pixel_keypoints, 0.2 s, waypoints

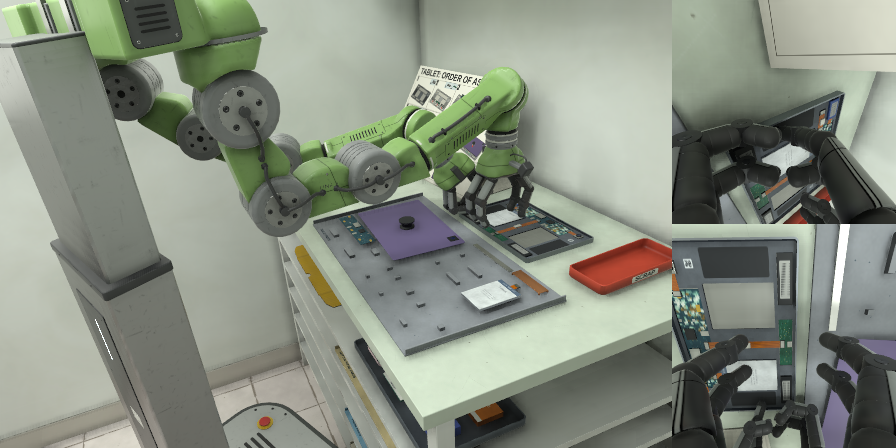R 342 -23 1033, 11 89 44, -94 24 -26, 71, tips 18 -44 147, 18 44 147, -18 44 147, -18 -44 147. L 342 -43 1157, 66 68 31, 74 -67 -12, 0, tips 0 -1 146, 18 -11 108, -18 -11 108, -18 11 108. Base. Camera 540, -12 -89 -45

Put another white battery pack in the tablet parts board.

R665393555682461553645477554t500499500i500500500m500500500r500500500 L614428506647477506638488507t503504504i500500500m500500500r500500501 B499500500
